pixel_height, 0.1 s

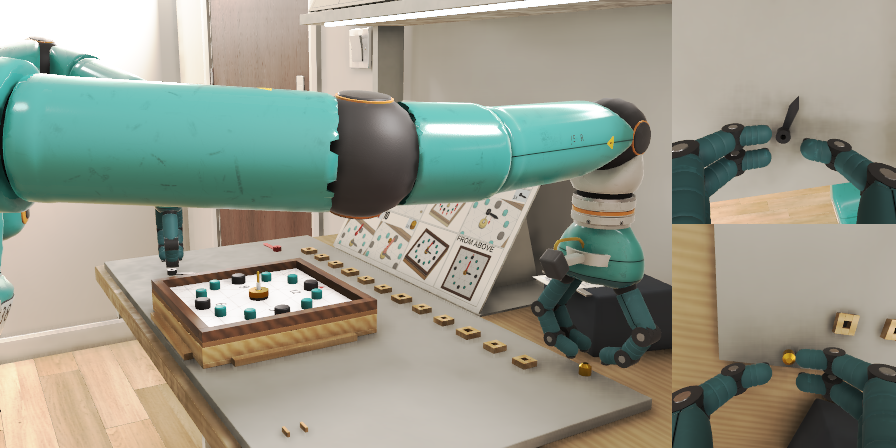R 265 307 701, 0 100 1, -61 -1 79, 20, tips 0 -19 129, 12 18 131, -12 18 130. L -260 307 1081, -1 100 -1, 24 0 -97, 24, tips 0 23 130, 12 -18 131, -12 -18 131. Base. Camera 337, 0 22 97, 100 1 0

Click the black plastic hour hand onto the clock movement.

R590358030t500500500i500500500m500500500 L171263029500498500496t500497499i500501500m500501500 B500500500
